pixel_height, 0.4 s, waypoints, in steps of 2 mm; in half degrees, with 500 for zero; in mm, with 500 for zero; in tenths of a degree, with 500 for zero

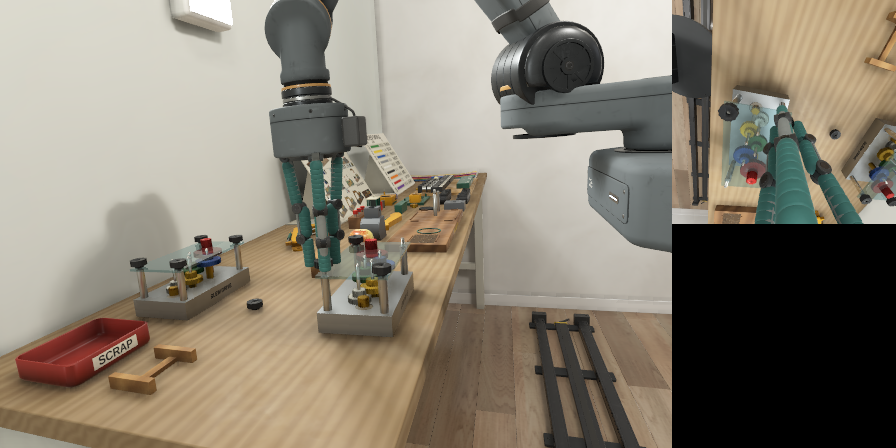R -31 156 582, 1 100 0, -80 0 -61, 24. Base. Camera 1062, -2 19 98, 100 8 0

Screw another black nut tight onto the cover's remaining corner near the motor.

R322259451500500500476 B500500500
